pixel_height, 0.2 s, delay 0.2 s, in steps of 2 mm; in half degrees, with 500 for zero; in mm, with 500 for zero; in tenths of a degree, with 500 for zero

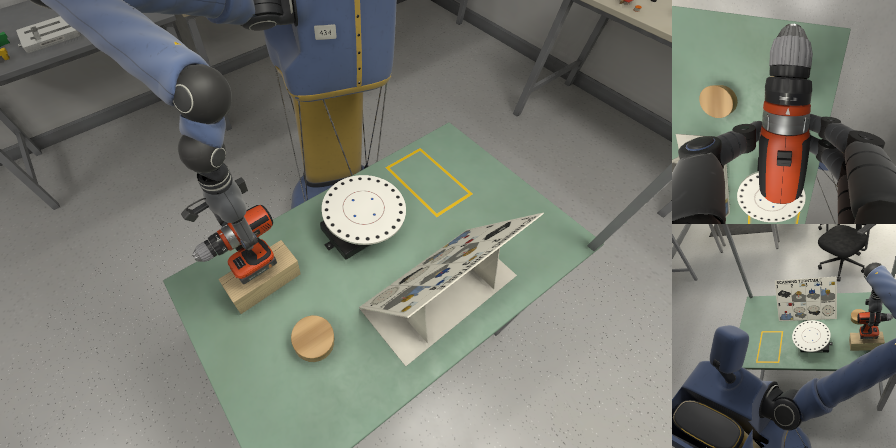R -243 727 463, 0 100 0, -60 0 80, 46, tips 0 -34 176, 15 33 178, -15 34 178. Base. Camera 1853, -3 83 55, 100 3 0

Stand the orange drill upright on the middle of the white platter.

R249221573500495500485t500526491i500480494m500478494
